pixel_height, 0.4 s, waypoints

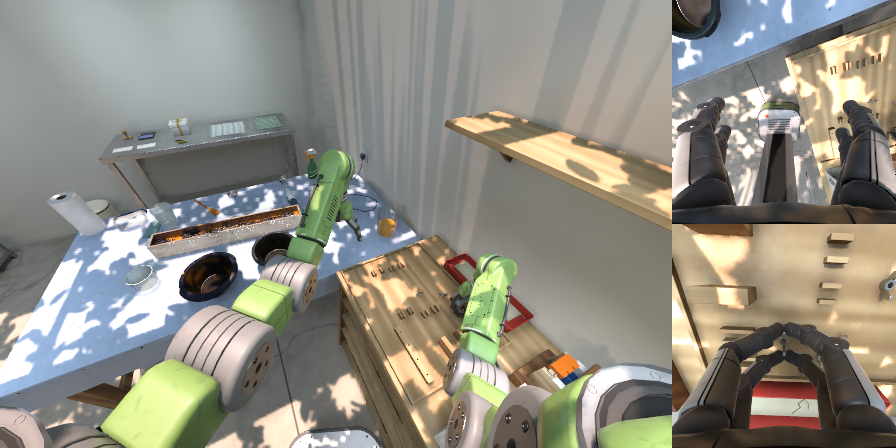R 447 774 369, 0 100 0, -46 0 89, 0, tips 19 -7 146, 18 7 147, -18 7 146, -18 -7 146. L 2 540 519, 0 100 0, 100 0 6, 126, tips 18 74 147, 18 -74 147, -18 -74 147, -18 74 147. Base. Camera 833, 0 69 73, 100 0 0

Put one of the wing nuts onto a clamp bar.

R471303121500470500500t500510495i500485492m500486493r500513494 L336234293500500500500 B500500500
